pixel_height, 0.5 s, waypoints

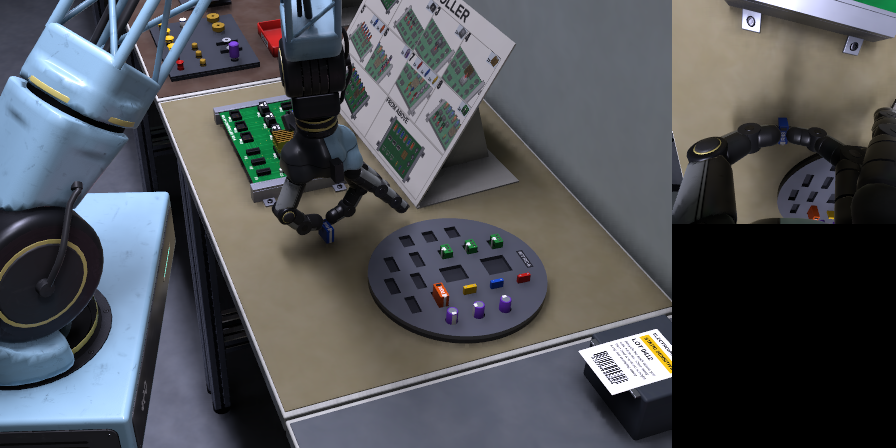R -19 889 1133, 5 100 3, 89 -6 46, 6, tips 0 -16 158, 30 118 163, 0 13 160, -30 118 163. Camera 919, 0 62 79, 100 0 0

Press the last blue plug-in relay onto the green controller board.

R324208057500500500494t500504498i500487508m500493497r500488509
